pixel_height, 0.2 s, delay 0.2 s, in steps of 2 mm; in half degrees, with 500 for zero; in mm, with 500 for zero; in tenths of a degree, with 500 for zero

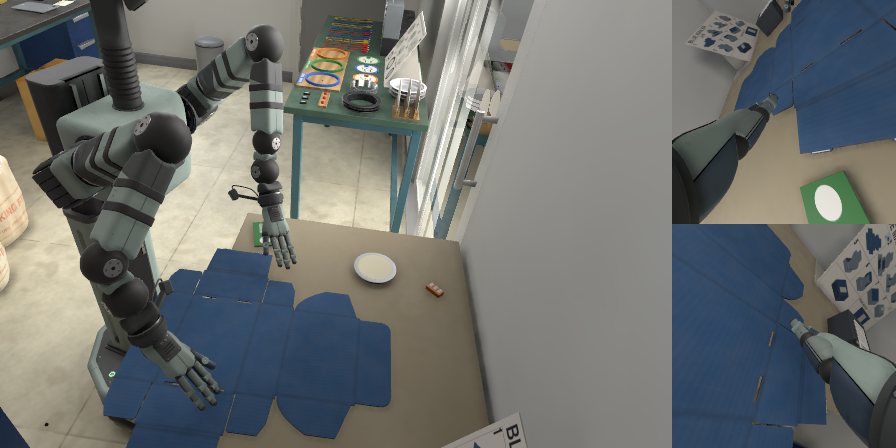R -226 770 473, -11 99 6, 87 12 -48, 24, tips 47 87 63, 22 120 81, 4 128 87, -14 118 86. L -95 781 856, -2 100 0, -44 -1 90, 24, tips 46 -87 63, 22 -120 81, 5 -128 87, -14 -122 82. Base. Camera 1628, 6 62 78, 100 -9 0

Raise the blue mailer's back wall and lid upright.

R155351432500465498500t500500500i500500500m500500500r500503496 L298252416479525491501t500500500i501500500m499499499r500500500 B500500500
